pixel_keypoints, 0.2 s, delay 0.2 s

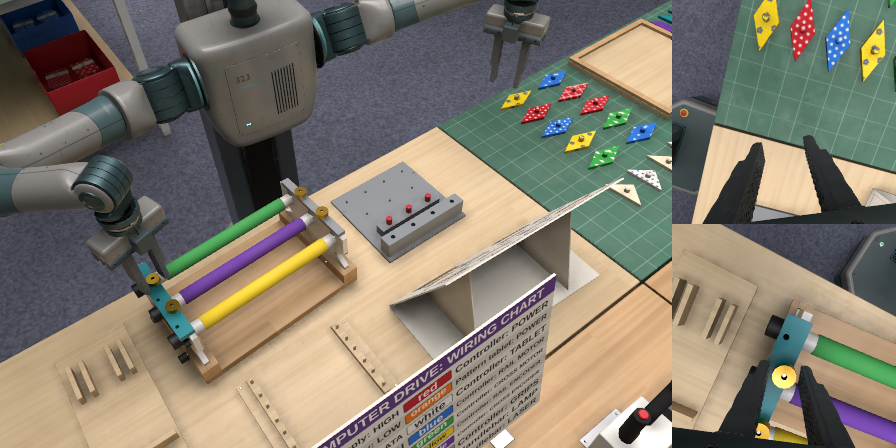R -345 105 1089, 6 64 76, 60 -63 49, 34. L 403 -346 1371, 6 64 76, 86 36 -37, 45. Base. Camera 1902, -6 -65 -76

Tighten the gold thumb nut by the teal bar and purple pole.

R298521502314587509322576493 L676215500 B500500500
